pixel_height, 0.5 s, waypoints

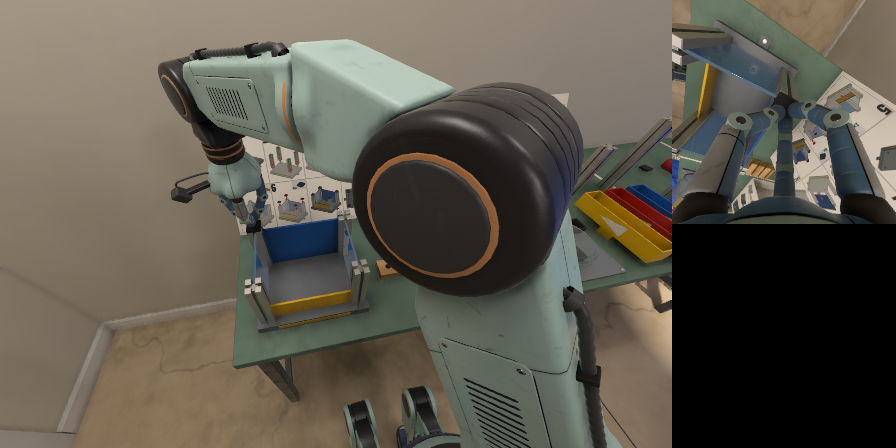R -176 379 359, 0 100 1, -20 0 98, 2, tips 0 -7 147, 12 7 145, -4 4 147. Base. Head -12 48. Camera 574, 0 74 67, 100 0 0

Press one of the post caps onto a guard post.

R251219190500500500498t500503500i495498501m500498500 E501500
